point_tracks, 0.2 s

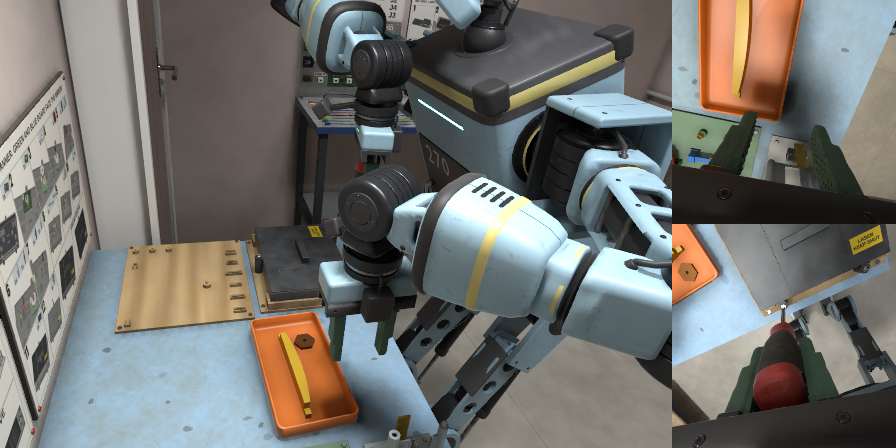R 51 -54 831, -8 88 47, -6 -48 88, 29. L 29 157 636, -9 87 49, 96 -6 28, 51. Base. Camera 1399, 9 -87 -48
0: (373.3, 121.3, 0.775)
1: (367.0, 197.3, 0.810)
2: (363.7, 185.0, 0.853)
10: (369.3, 268.2, 0.578)
11: (383.4, 341.8, 0.646)
12: (331.5, 348.7, 0.627)
base: (0.000, 0.000, 0.000)

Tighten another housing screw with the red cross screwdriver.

0: (372.6, 121.2, 0.775)
1: (367.8, 193.0, 0.825)
2: (360.8, 188.3, 0.839)
10: (368.9, 268.3, 0.578)
11: (383.1, 341.8, 0.646)
12: (331.2, 348.7, 0.627)
